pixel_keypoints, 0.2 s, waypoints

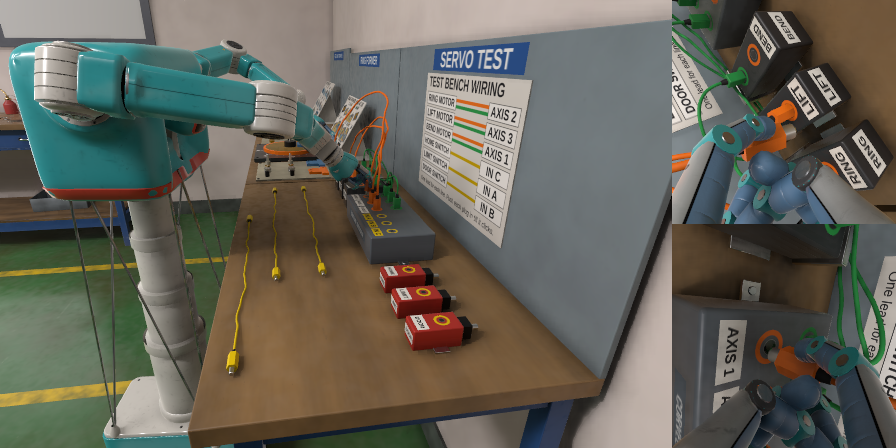R 79 -109 1104, 63 53 56, 75 -26 -61, 0, tips 0 26 78, 19 0 126, 0 20 126, 16 0 91. L -25 -257 1306, 58 81 -10, -81 58 -1, 0, tips 0 -26 79, 17 0 126, 0 -19 126, 15 0 92. Base. Camera 1256, 0 -92 -39

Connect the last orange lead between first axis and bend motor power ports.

R500403500524444500529441500t500497506i490500496m500487495r505500490 L472345500t500502506i490500496m500511495r503500492
